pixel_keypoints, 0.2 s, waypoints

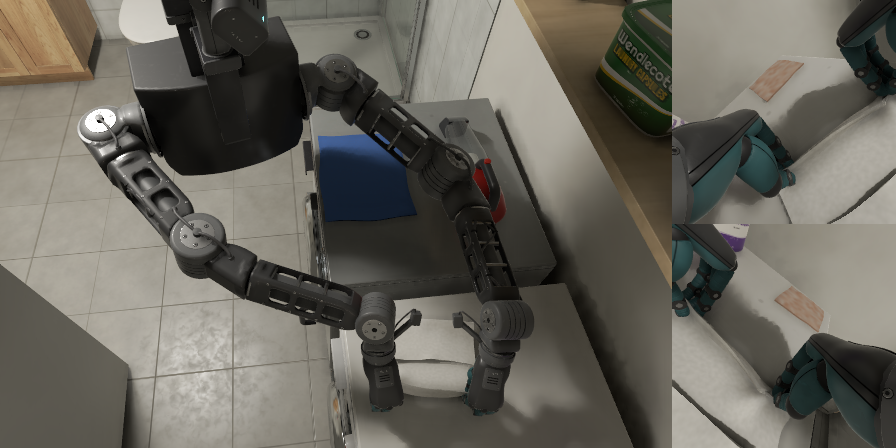R 104 354 971, -1 49 87, 18 86 -48, 0, tips 15 37 122, 21 42 122, 4 45 124, -12 47 121. L 276 360 970, -1 50 86, 17 -85 50, 1, tips 14 -32 124, 21 -48 125, 4 -48 125, -13 -47 122. Base. Camera 1873, 1 -54 -84

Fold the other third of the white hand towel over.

R554735505547744504549759504t505536478i497482489m502488493r500500500 L645738506630750504630761507t507456477i497526485m501515493r500500500 B500500500
